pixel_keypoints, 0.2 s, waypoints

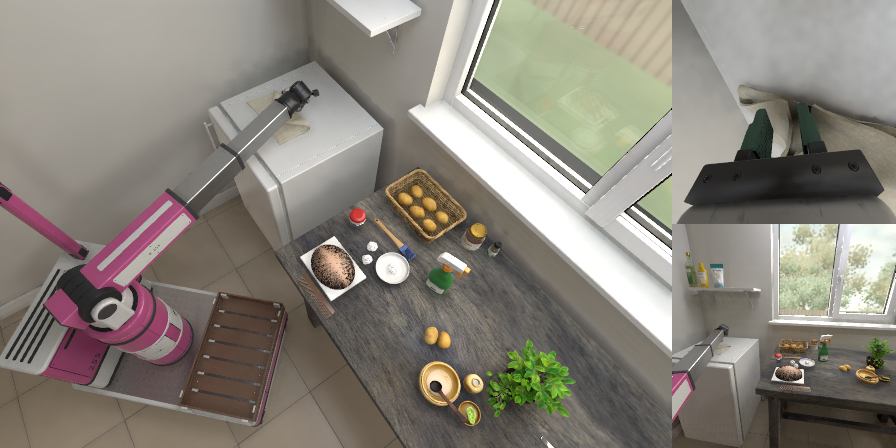R -208 -530 1645, -36 -8 93, 43 87 24, 33. Camera 1200, 0 -50 -87

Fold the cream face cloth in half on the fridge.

R459309502449312503454325501
